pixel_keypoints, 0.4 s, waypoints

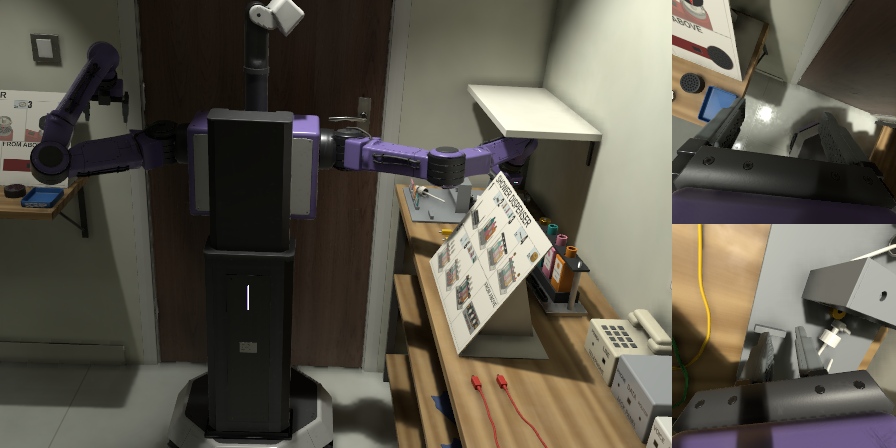R 466 -69 2065, -26 75 60, -46 -64 61, 30. L -667 -315 2005, -20 64 74, 97 2 25, 94. Base. Camera 828, 5 -91 -41

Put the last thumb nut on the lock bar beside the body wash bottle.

R684415524672456541667435537 L270289500 B500500500
